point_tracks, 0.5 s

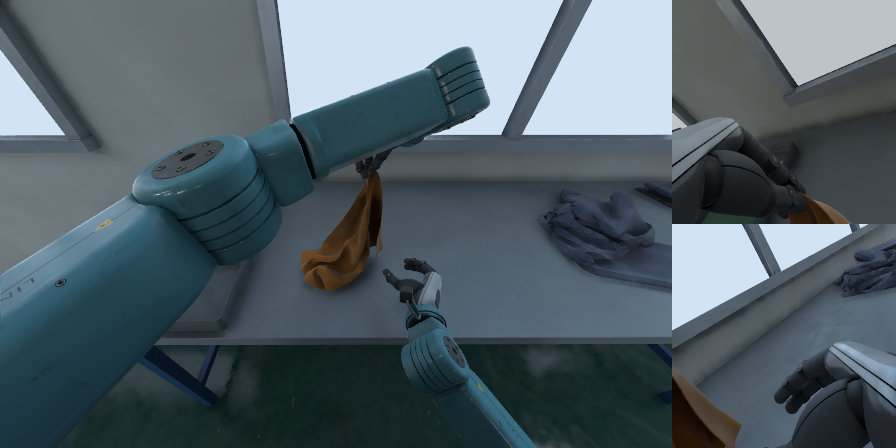R 146 104 521, -43 -25 87, 89 -27 36, 46, tips 15 16 124, 21 77 125, 4 77 125. L 70 -113 472, -3 58 81, 65 63 -42, 0, tips 17 -44 125, 23 -52 126, 4 -46 125. Base. Head 0 40. Camera 500, 0 -77 -64
0: (441.4, 295.2, 0.417)
1: (386.5, 272.7, 0.509)
2: (408.8, 263.0, 0.533)
3: (0.015, 0.016, 0.124)
4: (0.021, 0.077, 0.125)
5: (0.004, 0.077, 0.125)
10: (379.5, 113.8, 0.375)
11: (371.8, 172.0, 0.468)
12: (365.0, 167.0, 0.476)
13: (0.017, -0.044, 0.125)
14: (0.023, -0.052, 0.126)
15: (0.004, -0.046, 0.125)
base: (0.000, 0.000, 0.000)
head: (0.000, 0.699)

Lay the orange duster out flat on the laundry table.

0: (409.0, 293.2, 0.442)
1: (372.3, 260.2, 0.542)
2: (397.3, 256.0, 0.552)
3: (0.015, 0.017, 0.124)
10: (379.2, 113.6, 0.374)
11: (371.6, 171.9, 0.468)
12: (364.7, 166.8, 0.476)
13: (0.019, -0.076, 0.110)
14: (0.018, -0.029, 0.115)
15: (0.006, -0.037, 0.119)
